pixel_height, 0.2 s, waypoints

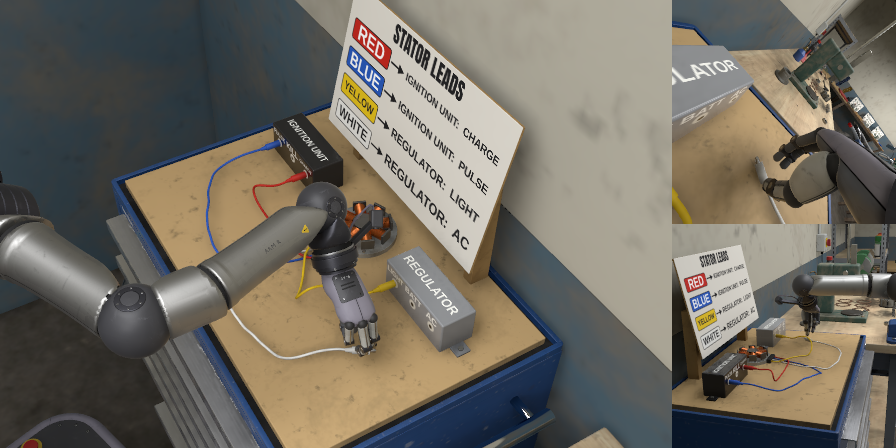R 30 1028 793, 0 100 0, 41 0 -91, 22, tips 12 22 104, 20 56 105, 5 57 105, -9 33 55. Base. Camera 1067, 0 71 70, 100 0 0

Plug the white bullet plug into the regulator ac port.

R358337035500525500500t500500500i500500500m500500500r500500500 B500500500
